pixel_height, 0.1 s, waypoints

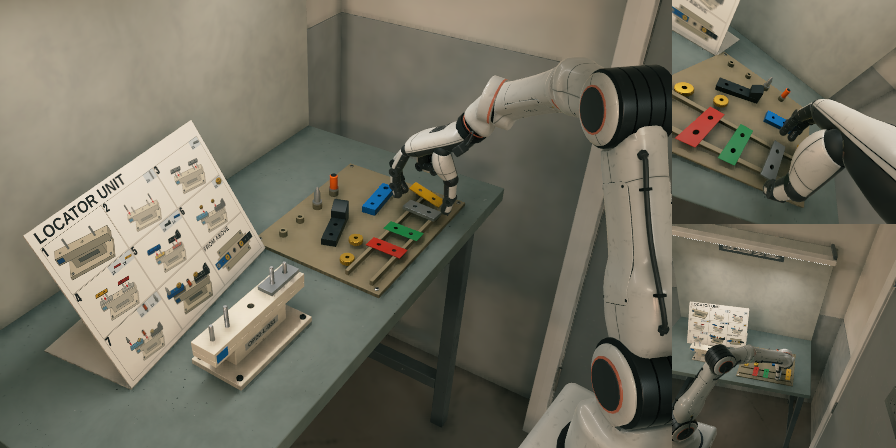R 189 831 1259, -1 100 1, -79 -1 62, 92, tips 21 10 177, 34 123 178, 9 123 178, -14 57 93, -30 56 85. Camera 882, 0 58 81, 100 0 0

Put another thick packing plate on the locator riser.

R422197050499500501499t500500500i500500499m500500500r500500500l501500500
